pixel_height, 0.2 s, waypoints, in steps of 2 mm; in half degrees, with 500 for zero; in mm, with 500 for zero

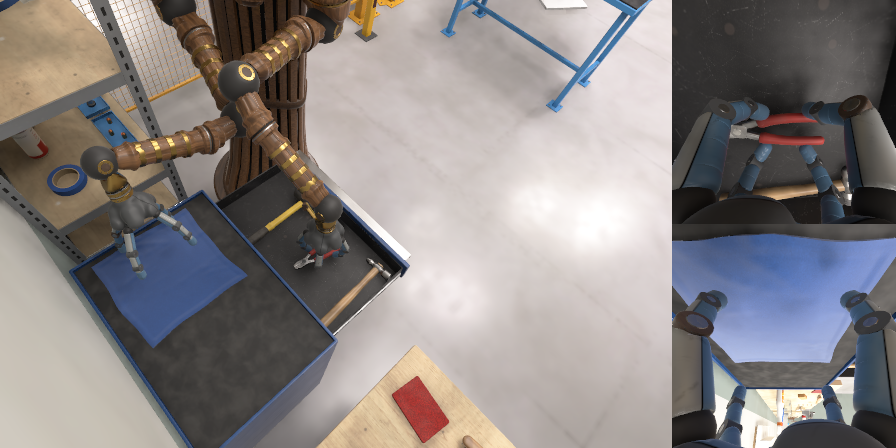R -410 1087 516, 28 91 -32, 96 -30 1, 195, tips 0 -110 179, 110 0 179, 0 109 179, -109 0 179. L 75 1259 600, 0 100 0, 17 0 98, 70, tips 0 48 178, 43 0 178, -1 -42 178, -48 0 178. Camera 2147, 9 87 49, 100 -10 0

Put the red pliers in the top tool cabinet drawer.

R156243530i500500500m500500500r500500500 L320252436500500500485t500488496i485496495m503516494r516506495
